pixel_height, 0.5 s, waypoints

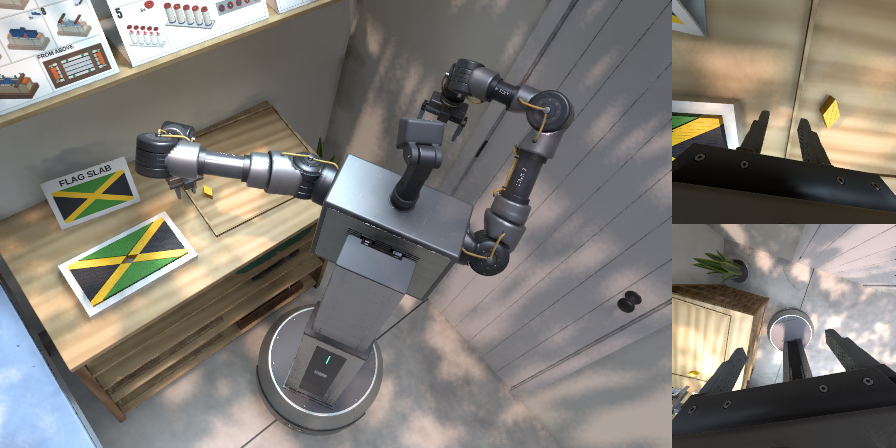R 517 1140 1095, 0 100 0, 93 0 -36, 110. L -252 1494 1009, 0 100 0, 86 0 51, 40. Base. Camera 1574, 15 84 53, 98 -17 0

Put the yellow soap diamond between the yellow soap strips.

R435129434 L206184064500532500500 B500500500
